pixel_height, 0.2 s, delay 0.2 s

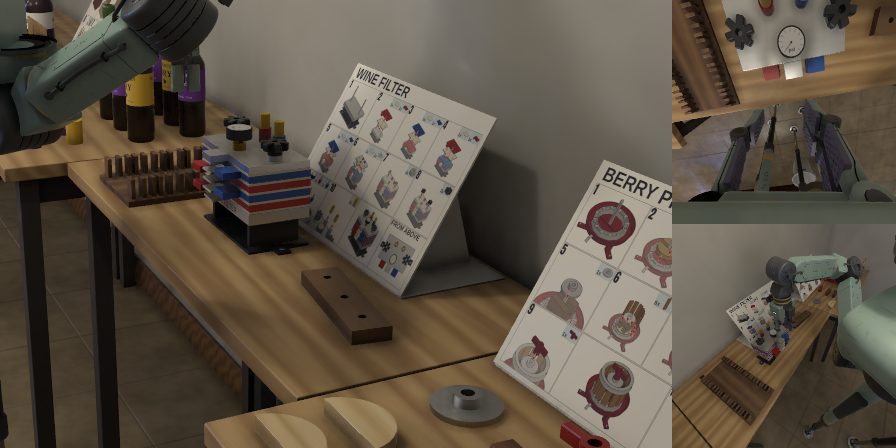R -237 380 1714, 0 100 0, 30 0 -95, 50. Base. Camera 655, 1 34 94, 100 -3 0

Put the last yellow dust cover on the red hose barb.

done
